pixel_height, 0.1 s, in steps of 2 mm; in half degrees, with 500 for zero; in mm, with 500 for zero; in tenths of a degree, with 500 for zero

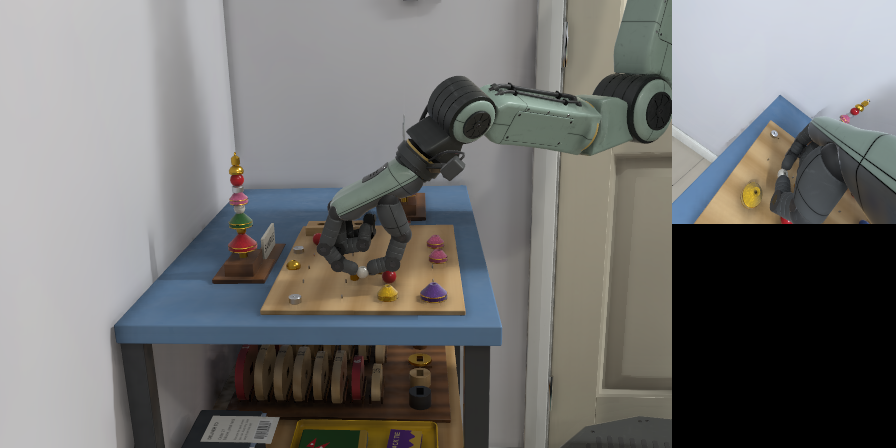R 18 363 963, -7 100 0, -99 -7 11, 3, tips 22 39 128, 24 69 131, 8 53 80, -13 49 71. Base. Camera 1155, -1 29 96, 100 4 0

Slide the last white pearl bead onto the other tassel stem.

R359263404500500500498t500502499i500498499m500500502r500500500 B500500500
